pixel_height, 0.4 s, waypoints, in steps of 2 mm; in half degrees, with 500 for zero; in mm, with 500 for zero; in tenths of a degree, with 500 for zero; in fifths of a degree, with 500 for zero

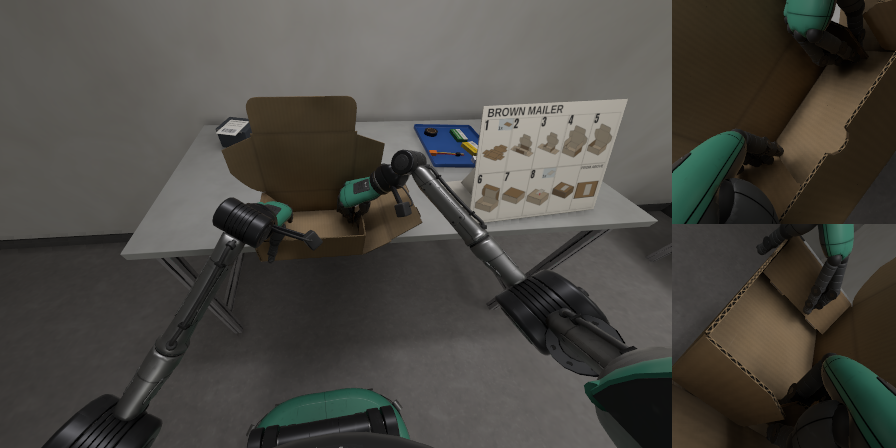R 52 454 427, 0 98 19, -100 0 1, 0, tips 16 37 125, 22 49 125, 4 49 123, -12 49 121, -27 48 109. L -128 430 337, -18 98 10, -19 7 -98, 96, tips 16 11 124, 21 -106 124, 4 -106 125, -12 -110 120, -28 -103 103. Base. Head -8 40. Camera 1272, 1 75 66, 100 -2 0

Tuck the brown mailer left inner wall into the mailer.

R351222400498499499500t503532485i498485493m500497499r500499499l500499500 L278238416499497506500t499499500i500499500m500499500r499506502l499499499 B500500500
